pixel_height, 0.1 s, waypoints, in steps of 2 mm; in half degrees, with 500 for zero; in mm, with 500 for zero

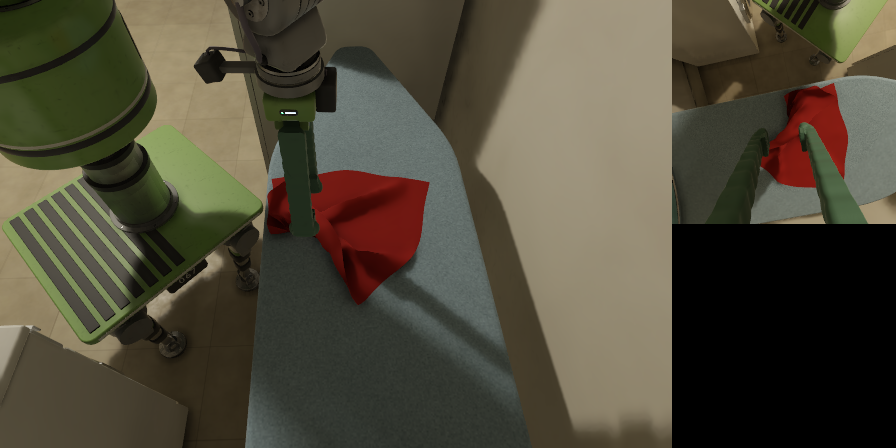R -50 477 348, 0 100 0, 4 0 100, 55. Camera 1474, -1 84 54, 100 1 0

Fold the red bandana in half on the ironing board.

R358235495500500500500
